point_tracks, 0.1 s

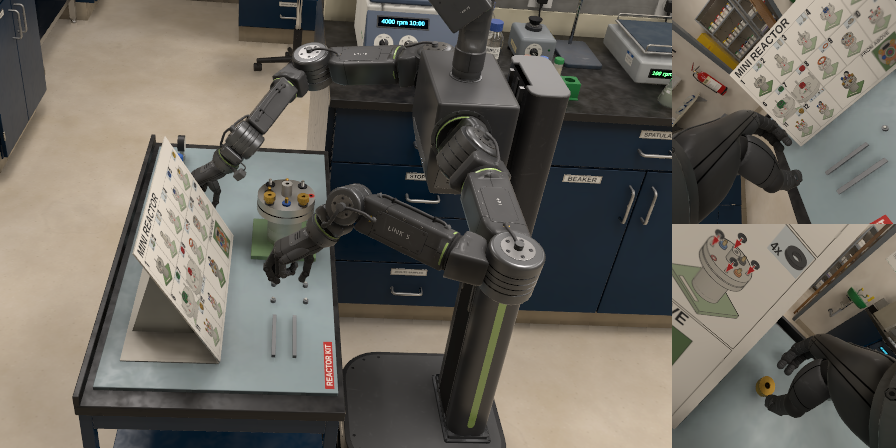R -319 -46 1914, -8 81 58, -100 -4 -9, 35, tips 13 15 104, 20 63 105, 5 63 105, -9 34 55, -18 33 50. L -87 98 1489, -8 82 57, 100 4 8, 33, tips 12 -17 104, 20 -62 106, 5 -62 105, -8 -34 55, -18 -33 50. Base. Camera 1146, 8 -82 -57
0: (201.1, 160.8, 1.844)
1: (213.4, 204.1, 1.916)
2: (190.1, 203.1, 1.911)
3: (0.013, 0.015, 0.104)
4: (0.020, 0.063, 0.105)
5: (0.005, 0.063, 0.105)
6: (-0.009, 0.034, 0.055)
7: (-0.018, 0.033, 0.050)
10: (291.8, 222.9, 1.421)
11: (302.6, 276.0, 1.492)
12: (274.4, 275.0, 1.487)
13: (0.012, -0.017, 0.104)
14: (0.020, -0.062, 0.106)
15: (0.005, -0.062, 0.105)
16: (-0.008, -0.034, 0.055)
17: (-0.018, -0.033, 0.050)
base: (0.000, 0.000, 0.000)

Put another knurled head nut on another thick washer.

0: (200.4, 162.8, 1.848)
1: (212.7, 206.0, 1.920)
2: (189.4, 205.0, 1.915)
3: (0.013, 0.016, 0.104)
4: (0.020, 0.064, 0.105)
7: (-0.018, 0.033, 0.051)
10: (291.9, 222.8, 1.421)
11: (302.5, 276.0, 1.492)
12: (274.5, 274.9, 1.487)
13: (0.012, -0.016, 0.104)
